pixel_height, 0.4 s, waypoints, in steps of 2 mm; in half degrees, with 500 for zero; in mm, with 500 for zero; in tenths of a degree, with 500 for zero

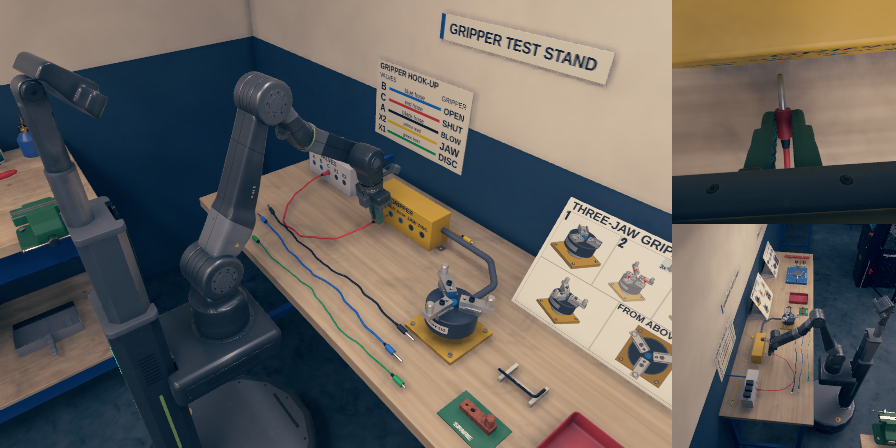R 112 852 1207, 16 98 12, 59 0 -81, 13. Base. Camera 1764, -1 59 81, 100 2 0

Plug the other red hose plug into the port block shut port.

R380216456499499501487 B500500500
